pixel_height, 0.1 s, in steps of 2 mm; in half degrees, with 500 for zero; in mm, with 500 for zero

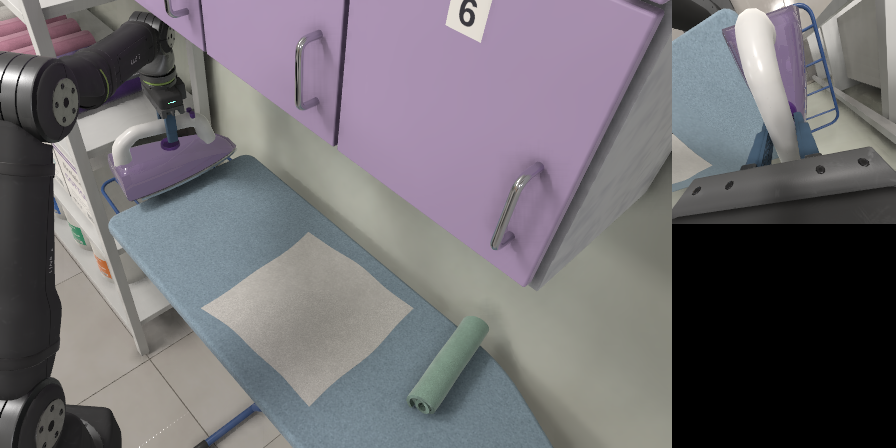R -307 756 986, 0 100 0, -55 0 84, 29. Camera 1770, 5 72 70, 100 -6 0

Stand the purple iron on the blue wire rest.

R152123508500485500471
